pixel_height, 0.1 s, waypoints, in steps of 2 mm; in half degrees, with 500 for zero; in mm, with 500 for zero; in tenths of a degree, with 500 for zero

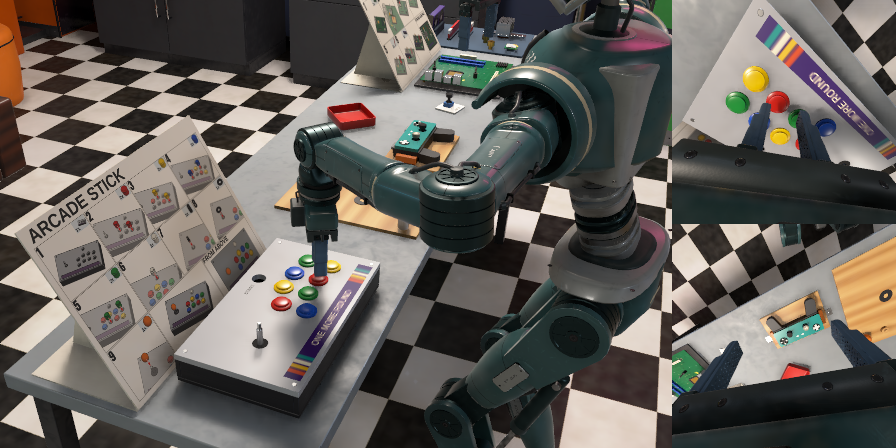R 309 482 1547, 0 100 0, -59 0 -81, 110. L -19 678 979, 0 100 0, 10 0 -99, 33. Base. Camera 1629, 1 53 85, 100 -1 0

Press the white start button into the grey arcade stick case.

R475037573 L350232475500500501500 B500500500
